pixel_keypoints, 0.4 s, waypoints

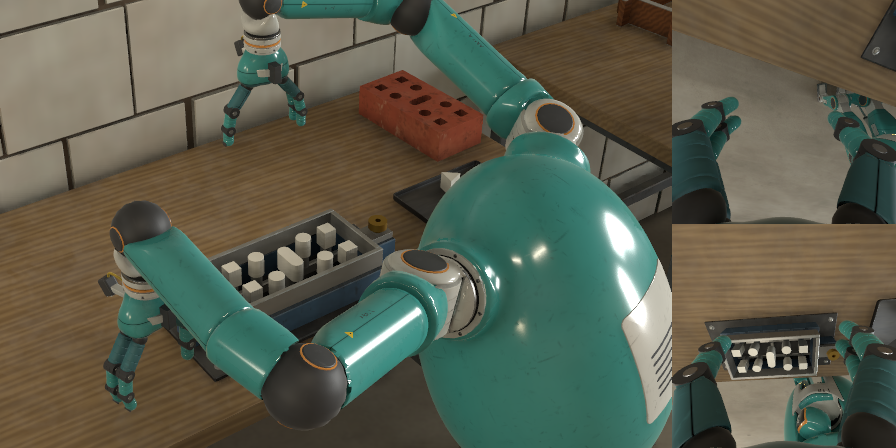R -122 -165 1891, -2 81 58, 82 -32 48, 120, tips 0 -69 145, 12 68 146, -12 68 147. L -240 199 1494, -1 82 58, 62 -44 64, 99, tips 0 59 145, 12 -57 147, -12 -57 147. Base. Camera 2059, 2 -82 -58

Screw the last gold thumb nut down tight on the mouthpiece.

R453218542427332537478291544t500500500i500500501m500500500 L313616500353685501287758499t500500500i500500500m500500500 B500500500
